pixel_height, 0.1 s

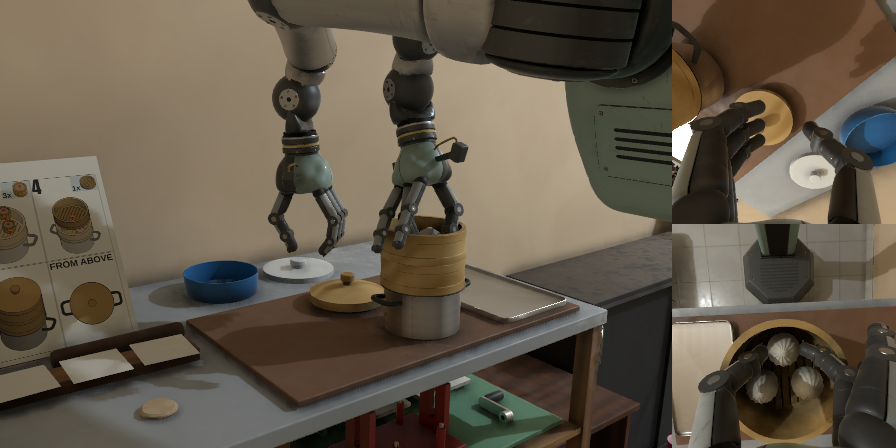R 150 274 998, 17 94 -30, -79 -5 -61, 34, tips 0 -27 145, 23 93 137, 0 25 147, -23 93 136. L -41 303 1092, 9 100 -3, -96 9 27, 43, tips 0 31 145, 23 -30 146, 0 -30 146, -23 -30 147. Base. Camera 432, 0 24 97, 100 -1 0

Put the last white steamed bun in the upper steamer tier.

R434240157500500500485t500503499i500500499m500496499r500500500 L311241128500500500501t500500500i500499500m500500500r500500500 B500500500
